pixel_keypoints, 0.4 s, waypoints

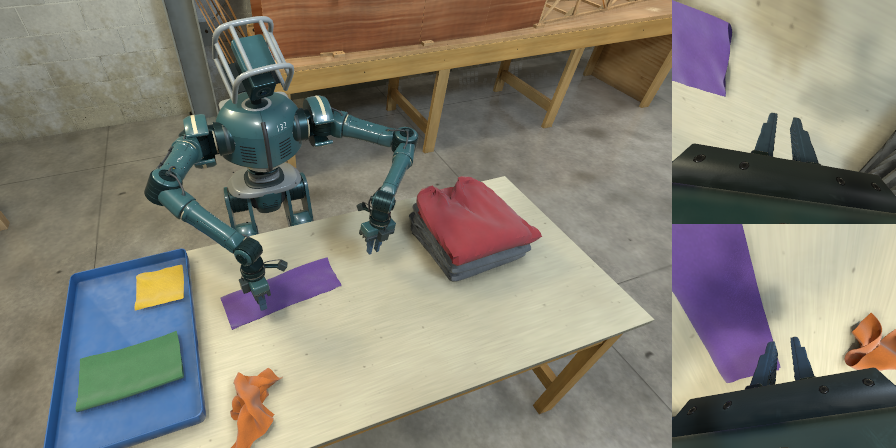R -227 241 1233, 6 79 61, 47 52 -72, 20. L 128 86 1394, -9 74 67, 87 -26 41, 20. Base. Camera 1938, 0 -71 -70

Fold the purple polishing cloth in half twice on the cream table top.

R418575499423610500427624500 L540497500541533500531538500 B500508503
